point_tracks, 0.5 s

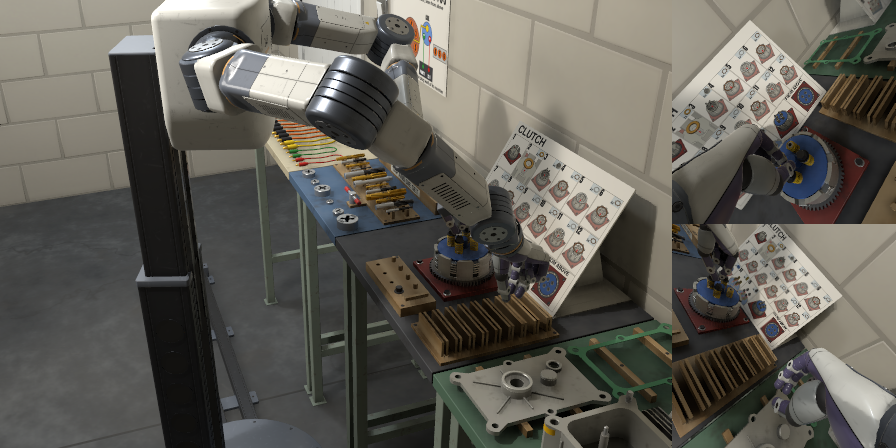R 309 119 1318, 2 89 46, 72 -33 60, 10, tips 15 34 124, 23 59 125, 6 59 126, -10 40 66, -21 39 59. L 257 9 1625, 1 89 46, -100 -2 7, 0, tips 23 -49 120, 16 -54 125, 6 -44 65, -10 -41 58, -22 -40 53. Base. Camera 1746, -2 -89 -46
0: (516.2, 230.8, 1.262)
1: (505.1, 294.0, 1.309)
2: (515.1, 287.4, 1.327)
3: (0.015, 0.034, 0.124)
4: (0.023, 0.059, 0.125)
5: (0.006, 0.059, 0.126)
6: (-0.010, 0.040, 0.066)
7: (-0.021, 0.039, 0.059)
10: (456.9, 176.7, 1.569)
11: (448.6, 227.1, 1.625)
12: (457.9, 227.3, 1.624)
13: (0.023, -0.049, 0.120)
14: (0.016, -0.054, 0.125)
15: (0.006, -0.044, 0.065)
16: (-0.010, -0.041, 0.058)
17: (-0.022, -0.040, 0.053)
base: (0.000, 0.000, 0.000)

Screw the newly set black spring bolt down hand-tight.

0: (516.0, 230.8, 1.262)
1: (504.9, 294.1, 1.309)
2: (514.9, 287.4, 1.327)
3: (0.016, 0.035, 0.124)
10: (456.0, 177.2, 1.571)
11: (443.3, 226.9, 1.629)
12: (460.7, 228.3, 1.623)
13: (0.011, -0.020, 0.124)
14: (0.015, -0.065, 0.126)
15: (0.006, -0.044, 0.074)
16: (-0.010, -0.041, 0.066)
17: (-0.021, -0.039, 0.060)
